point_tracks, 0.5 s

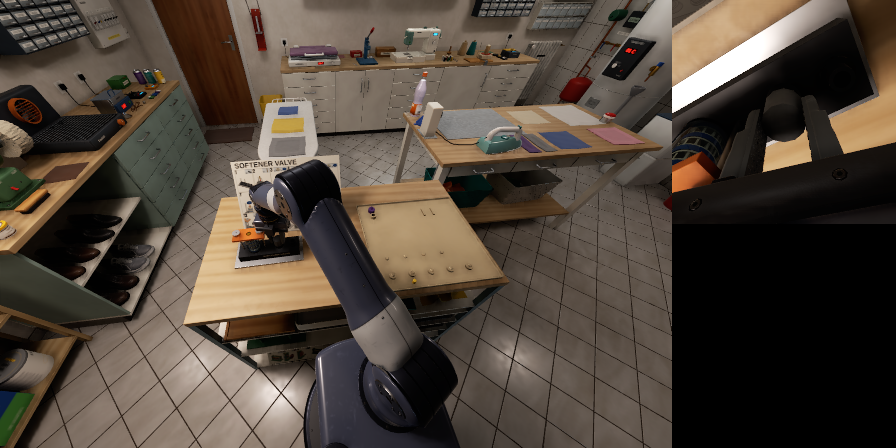R -222 59 848, -1 66 75, 100 5 -4, 32. Base. Head -8 49. Camera 754, 0 -66 -75
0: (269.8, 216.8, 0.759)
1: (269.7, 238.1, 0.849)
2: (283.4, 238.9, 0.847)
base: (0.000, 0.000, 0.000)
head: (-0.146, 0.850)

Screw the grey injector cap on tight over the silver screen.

0: (269.6, 216.4, 0.759)
1: (275.6, 233.9, 0.862)
2: (277.9, 242.2, 0.836)
head: (-0.148, 0.850)
